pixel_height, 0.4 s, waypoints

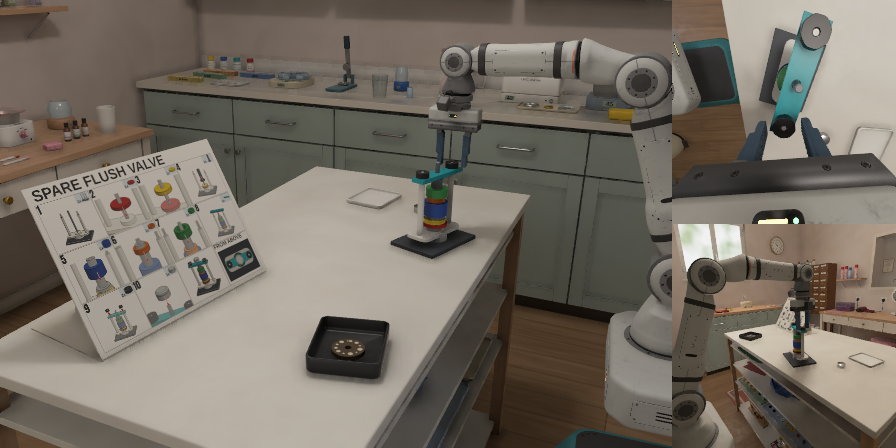R 266 410 1492, -1 100 -1, -92 -1 39, 44. Base. Camera 597, 0 35 93, 100 0 0

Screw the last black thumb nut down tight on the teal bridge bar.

R451159187500442500500 B500500500
